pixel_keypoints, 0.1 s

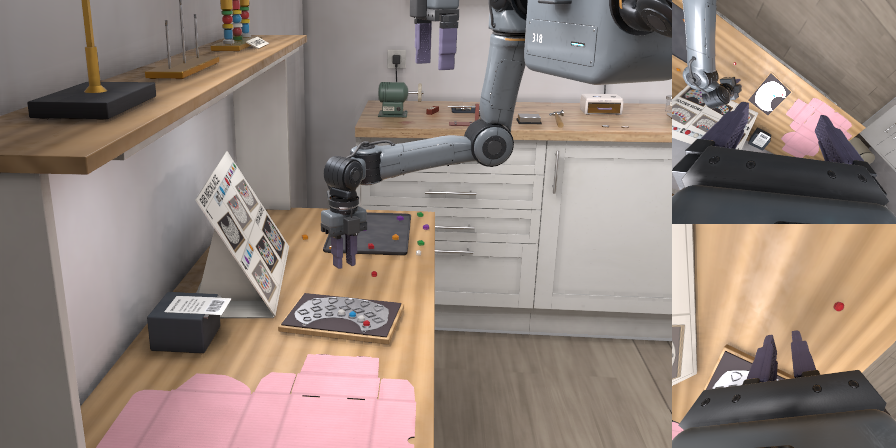R 19 84 1742, 1 95 32, 88 -16 45, 24. L 183 -306 1411, 1 95 32, 30 31 -90, 94. Base. Camera 709, -1 -95 -32

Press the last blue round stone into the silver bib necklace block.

R508470533501545533516540532 L599155500610260500584250500 B500500500
